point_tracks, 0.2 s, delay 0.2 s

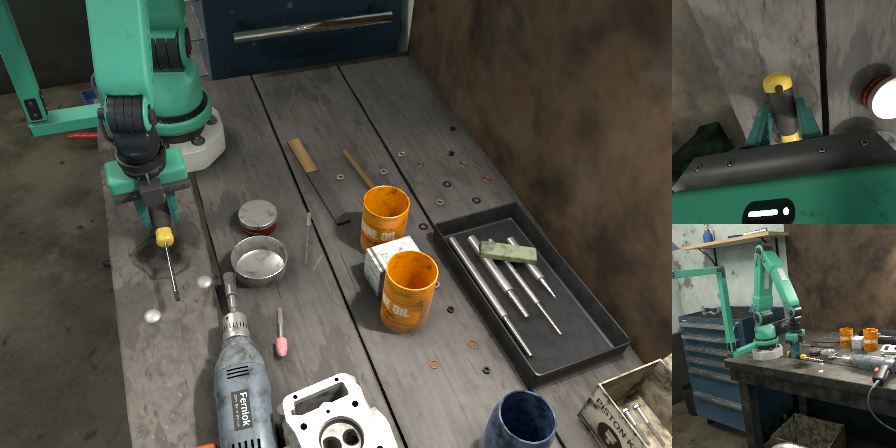R -283 -13 997, -4 61 79, 94 -25 24, 33. Camera 771, 3 -69 -72
0: (143.5, 163.5, 0.902)
1: (142.4, 218.7, 0.991)
2: (175.3, 210.6, 1.003)

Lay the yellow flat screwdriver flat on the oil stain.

0: (134.7, 175.0, 0.931)
1: (145.0, 225.4, 1.024)
2: (157.1, 222.3, 1.028)
